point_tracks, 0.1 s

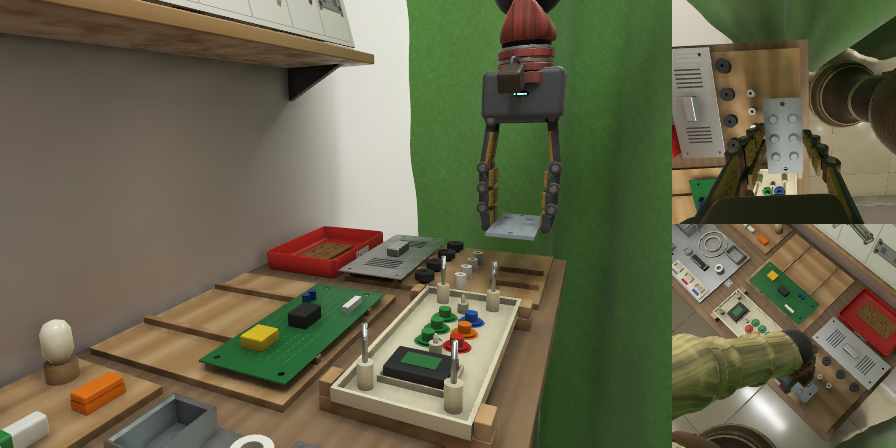R 235 -13 619, 3 98 22, 88 8 -47, 55. Camera 1056, -3 -97 -22
0: (521.3, 118.5, 0.593)
1: (486.6, 211.4, 0.637)
2: (547.9, 215.3, 0.602)

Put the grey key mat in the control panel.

0: (507.9, 104.2, 0.552)
1: (473.5, 204.8, 0.595)
2: (536.1, 208.0, 0.561)
